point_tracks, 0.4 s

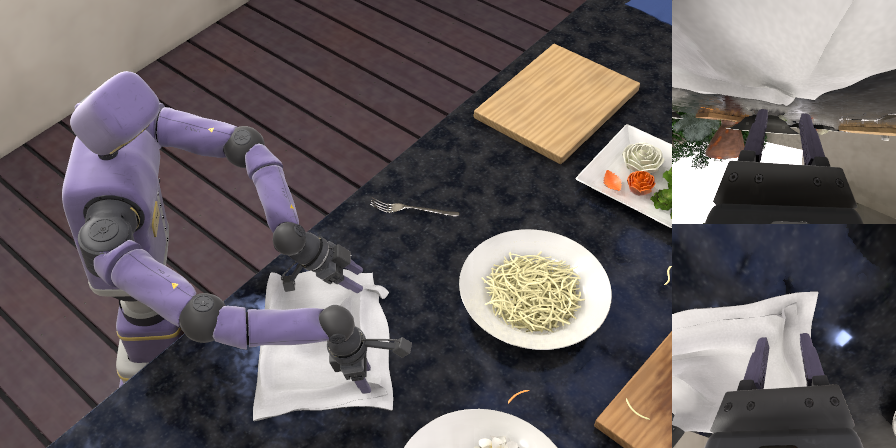R 53 282 1602, 30 63 72, -1 76 -65, 36. L 40 110 1751, 73 46 51, 1 -75 66, 36. Camera 1440, -6 -65 -75
0: (344.8, 341.4, 1.515)
1: (363.6, 362.8, 1.620)
2: (364.0, 389.2, 1.583)
10: (310.9, 251.1, 1.689)
11: (355.0, 266.4, 1.769)
12: (355.0, 288.6, 1.732)

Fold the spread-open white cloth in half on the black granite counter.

0: (336.4, 327.7, 1.492)
1: (354.0, 350.8, 1.597)
2: (354.1, 377.2, 1.561)
10: (299.2, 230.9, 1.662)
11: (340.7, 249.3, 1.748)
12: (340.5, 271.5, 1.711)
